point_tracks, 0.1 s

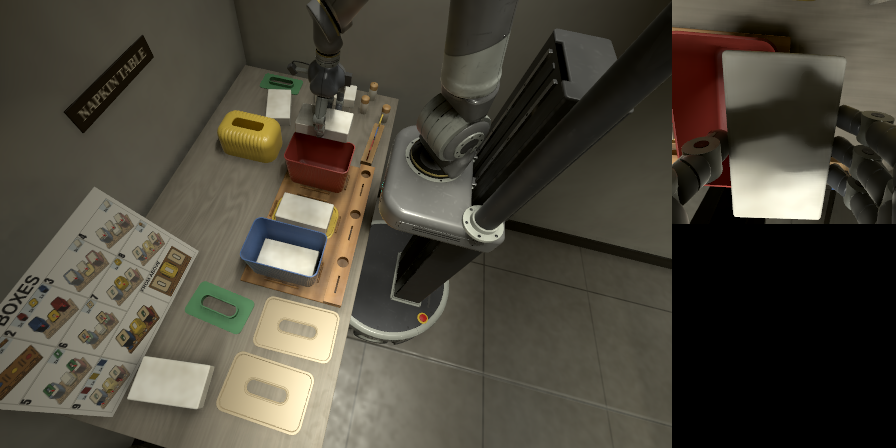R -33 -319 893, -7 47 88, 22 -85 48, 86, tips 0 -58 176, 30 50 178, 0 51 178, -30 50 178. Base. Camera 836, 7 -48 -88
0: (325.7, 79.6, 0.788)
1: (319.6, 128.1, 0.868)
2: (328.1, 103.9, 0.918)
3: (0.000, -0.058, 0.176)
4: (0.030, 0.050, 0.178)
5: (0.000, 0.051, 0.178)
6: (-0.030, 0.050, 0.178)
base: (0.000, 0.000, 0.000)

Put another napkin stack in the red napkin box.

0: (322.5, 91.3, 0.765)
1: (317.2, 138.2, 0.848)
2: (325.4, 116.5, 0.892)
3: (0.000, -0.048, 0.176)
4: (0.030, 0.045, 0.178)
5: (0.000, 0.046, 0.178)
6: (-0.030, 0.045, 0.178)
